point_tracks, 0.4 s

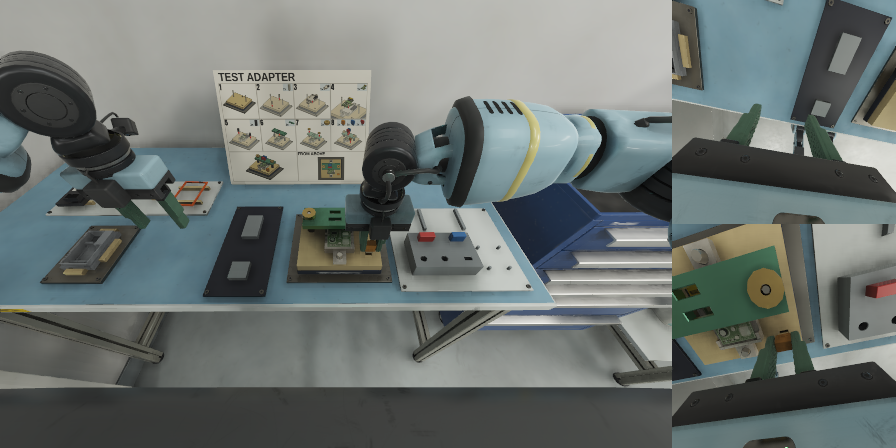R 72 43 464, 0 64 77, 100 0 0, 21. L -314 -6 404, 0 64 77, 100 0 1, 62. Base. Head 0 50. Camera 1307, 0 -64 -77
0: (378.5, 202.3, 0.372)
1: (359.8, 243.7, 0.464)
2: (379.6, 243.8, 0.464)
10: (109.4, 163.0, 0.312)
11: (183.4, 219.4, 0.404)
12: (137.7, 219.6, 0.403)
base: (0.000, 0.000, 0.000)
head: (0.000, 0.872)

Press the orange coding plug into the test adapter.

0: (376.8, 207.8, 0.382)
1: (364.3, 247.3, 0.474)
2: (373.7, 247.3, 0.474)
10: (109.5, 163.0, 0.312)
11: (183.5, 219.4, 0.404)
12: (137.7, 219.6, 0.403)
head: (0.001, 0.870)
